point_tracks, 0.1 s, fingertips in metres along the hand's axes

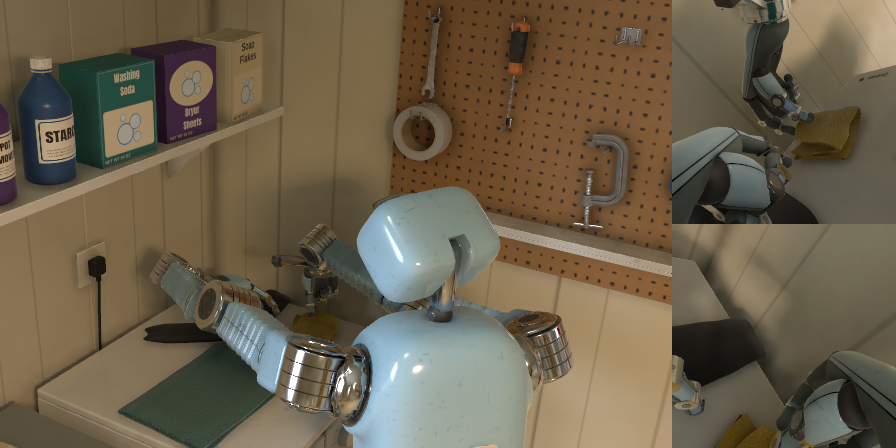R -56 197 1947, -6 98 17, 4 -17 99, 12, tips 17 63 127, 16 114 127, 6 69 82, -9 63 72, -21 61 62. L -208 220 1897, 3 89 45, -76 31 -57, 0, tips 35 -119 86, 32 -167 127, 6 -62 69, -9 -59 62, -21 -57 57. Camera 1836, 5 -92 -39
0: (313.7, 256.8, 1.927)
1: (310.6, 308.6, 1.931)
2: (311.5, 304.9, 1.963)
3 thumb: (0.017, 0.063, 0.127)
4 index: (0.016, 0.114, 0.127)
5 middle: (0.006, 0.069, 0.082)
6 ring: (-0.009, 0.063, 0.072)
7 little: (-0.021, 0.061, 0.062)
10: (240.0, 273.6, 1.843)
11: (240.6, 320.7, 1.891)
12: (247.8, 317.4, 1.902)
13 thumb: (0.035, -0.119, 0.086)
14 index: (0.032, -0.167, 0.127)
15 middle: (0.006, -0.062, 0.069)
16 ring: (-0.009, -0.059, 0.062)
17 little: (-0.021, -0.057, 0.057)

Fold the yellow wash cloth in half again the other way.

0: (312.5, 261.8, 1.926)
1: (309.3, 313.6, 1.930)
2: (310.2, 309.9, 1.961)
5 middle: (0.007, 0.068, 0.082)
7 little: (-0.020, 0.061, 0.062)
10: (239.9, 273.5, 1.843)
11: (240.5, 320.6, 1.891)
12: (247.7, 317.3, 1.902)
13 thumb: (0.034, -0.119, 0.086)
16 ring: (-0.010, -0.059, 0.063)
17 little: (-0.021, -0.058, 0.056)
